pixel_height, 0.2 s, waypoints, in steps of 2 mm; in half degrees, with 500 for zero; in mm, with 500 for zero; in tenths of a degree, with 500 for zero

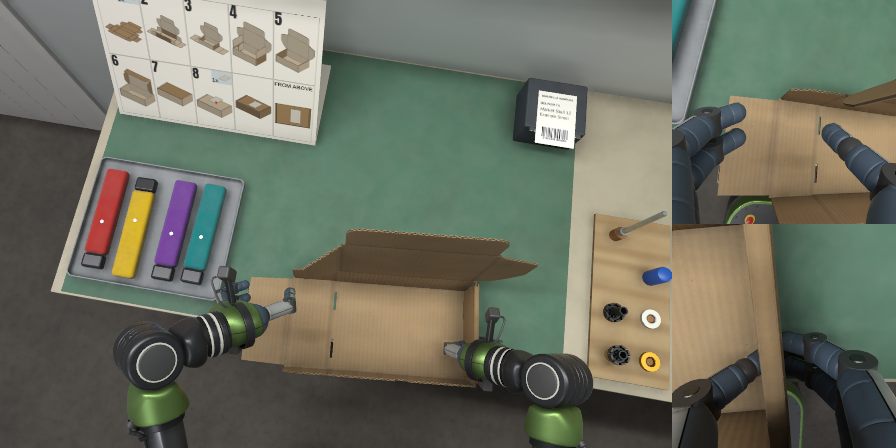R 257 973 24, 5 98 21, 100 -4 -7, 3, tips 0 -16 144, 12 5 145, -12 5 145. L -110 849 106, 25 85 46, 97 -25 -6, 61, tips 0 40 145, 12 -38 146, -12 -39 146. Base. Camera 1760, 1 97 26, 100 -1 0

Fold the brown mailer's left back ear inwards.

R470346392500500500497t500520491i500482491m500486493 L273291458505500519501t500500500i500500500m500500500 B500500500
